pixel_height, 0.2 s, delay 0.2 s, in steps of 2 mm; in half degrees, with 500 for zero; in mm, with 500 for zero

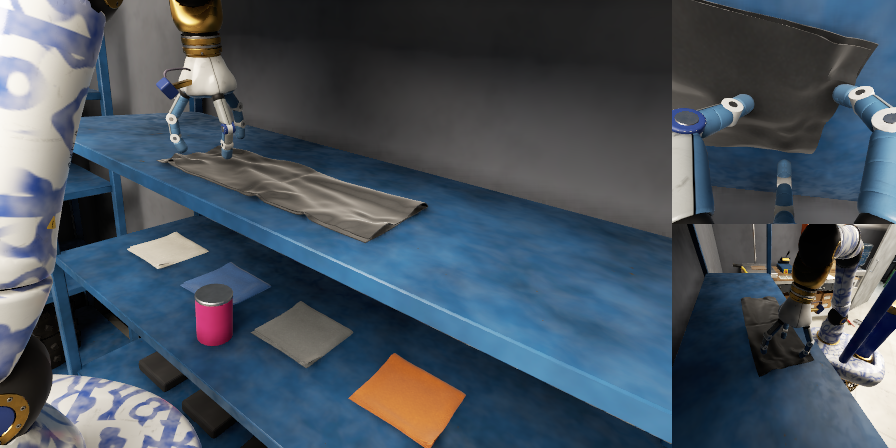R -197 168 717, 8 98 15, -60 -7 79, 97, tips 0 -41 146, 52 30 147, -60 35 147. Camera 1424, 4 39 92, 100 -10 0

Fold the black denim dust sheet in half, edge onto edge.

R216142629502500499501t500500500i500500500m500500499
